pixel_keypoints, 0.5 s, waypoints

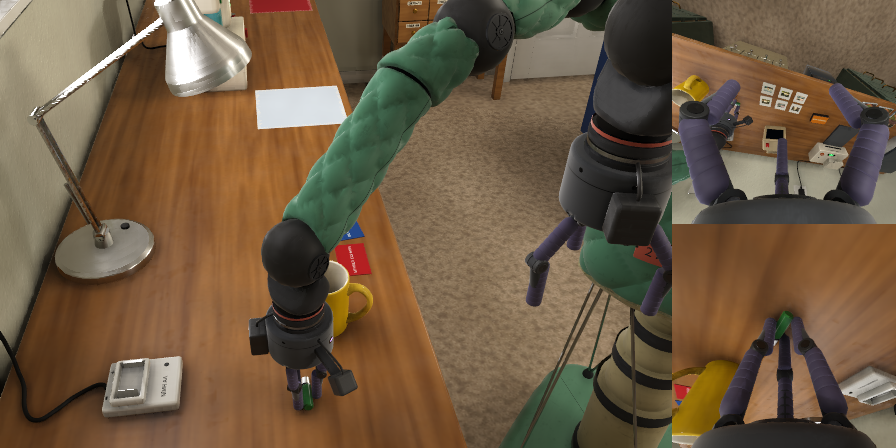R -44 228 845, 1 80 60, -38 55 -74, 21. L 234 59 586, 1 80 60, 79 36 -49, 102. Camera 704, -1 -80 -60

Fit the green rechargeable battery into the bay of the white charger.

R455631482459720473452736490 L778431500812632500684554500
